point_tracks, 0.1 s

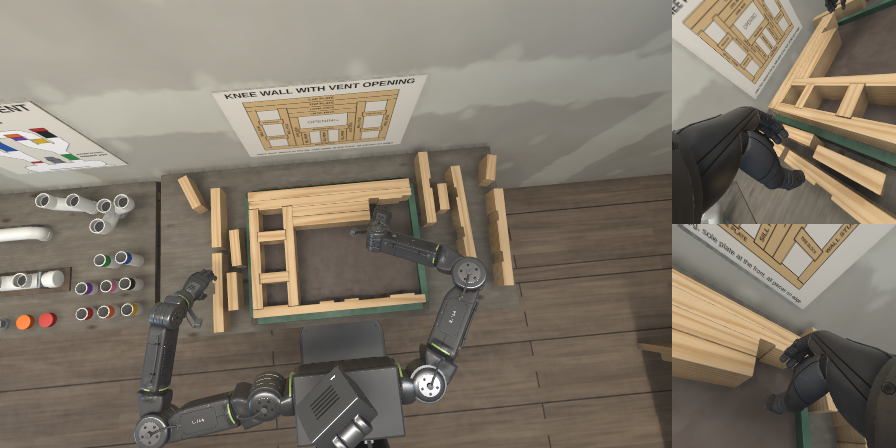R 146 -16 1334, 0 18 98, 30 -94 17, 49, tips 12 8 104, 17 70 105, 3 70 106, -10 70 102, -23 72 92. L -419 208 1196, 1 20 98, -40 90 -18, 48, tips 13 -9 104, 18 -70 105, 3 -69 105, -10 -70 102, -23 -72 92. Base. Camera 1460, 0 -20 -98
0: (378.5, 211.6, 1.216)
1: (372.1, 227.4, 1.328)
2: (377.3, 209.9, 1.340)
3: (0.012, 0.008, 0.104)
4: (0.017, 0.070, 0.105)
5: (0.003, 0.070, 0.106)
6: (-0.010, 0.070, 0.102)
7: (-0.023, 0.072, 0.092)
10: (193.7, 284.7, 1.078)
11: (203.3, 295.7, 1.189)
12: (212.8, 276.5, 1.202)
13: (0.013, -0.009, 0.104)
14: (0.018, -0.070, 0.105)
15: (0.003, -0.069, 0.105)
16: (-0.010, -0.070, 0.102)
17: (-0.023, -0.072, 0.092)
base: (0.000, 0.000, 0.000)

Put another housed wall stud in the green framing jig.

0: (398.7, 213.4, 1.215)
1: (389.2, 228.7, 1.327)
2: (397.3, 212.4, 1.339)
3: (0.012, 0.009, 0.104)
4: (0.017, 0.071, 0.105)
7: (-0.023, 0.071, 0.092)
10: (193.8, 284.7, 1.078)
11: (203.3, 295.7, 1.189)
12: (212.8, 276.4, 1.202)
14: (0.017, -0.070, 0.105)
15: (0.003, -0.070, 0.105)
16: (-0.010, -0.071, 0.102)
